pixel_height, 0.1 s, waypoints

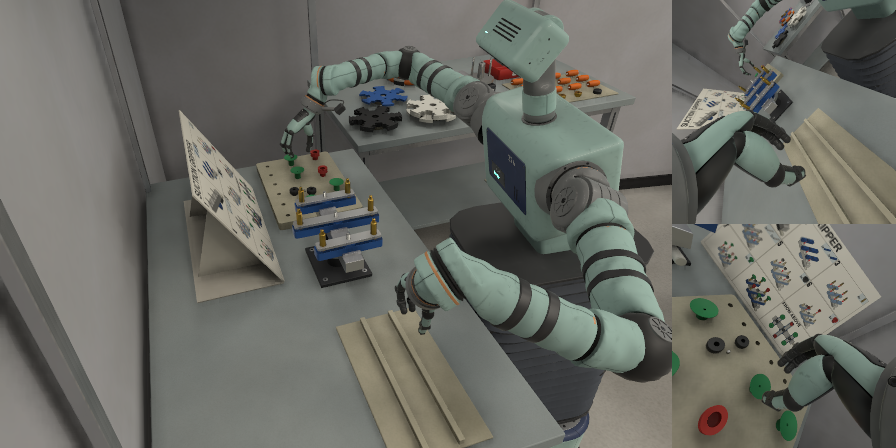R -121 664 1272, 0 100 0, -87 0 -49, 38, tips 12 14 104, 18 65 105, 3 64 105. L 110 610 585, -1 100 0, 31 0 -95, 36, tips 13 -15 104, 18 -64 105, 3 -63 105. Base. Camera 750, -2 58 81, 100 3 0

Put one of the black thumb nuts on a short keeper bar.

R298152084500491500499t500500500i500499499m500500500 L415316140500500500499t500500500 B500499500
